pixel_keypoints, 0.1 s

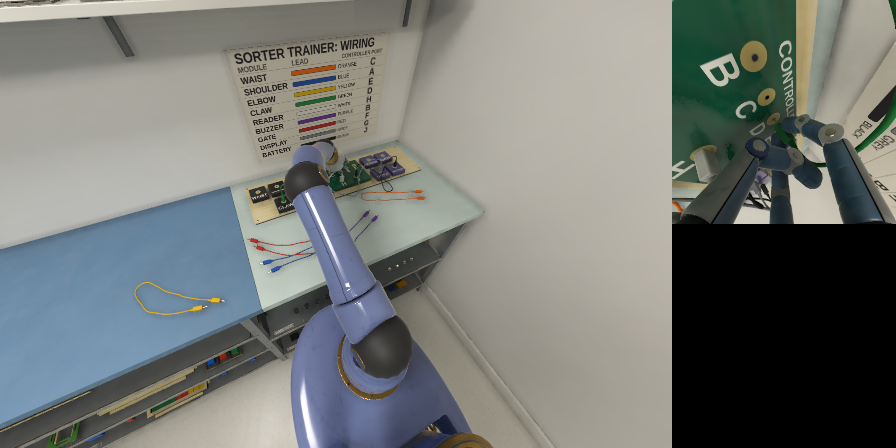R 11 -260 999, 20 -5 98, 25 -96 -10, 16, tips 0 28 99, 11 -1 144, -10 -2 142. Base. Camera 654, 0 -64 -77

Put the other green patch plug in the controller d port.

R496402500500416499502408501t500501501i485498492m514499493
